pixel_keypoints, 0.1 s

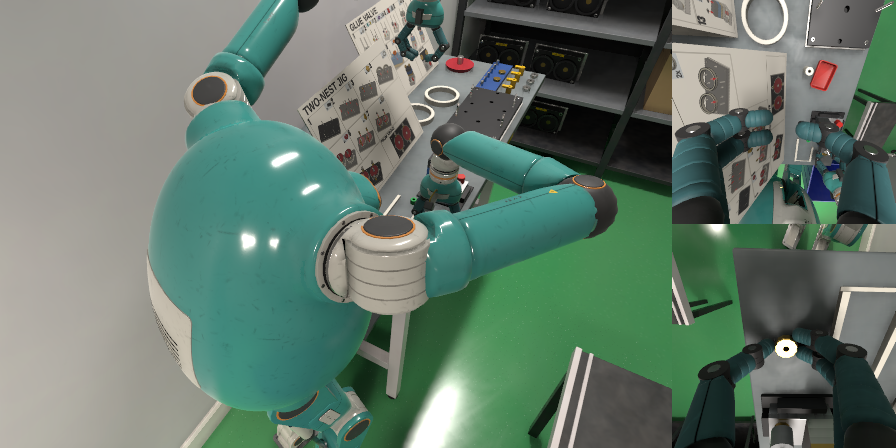R 232 2 1058, 3 71 70, -89 -30 34, 21, tips 0 -19 144, 12 17 146, -12 20 146. L 213 -413 1133, 3 72 69, 85 35 -39, 22, tips 0 20 129, 12 -19 130, -12 -19 130. Base. Camera 1619, -4 -71 -70

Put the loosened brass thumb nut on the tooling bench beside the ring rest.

R605426478609492477588481483t500494501i500507501m500505501 L588180499591257498574251501t500500500i500500500m500500500 B500500500
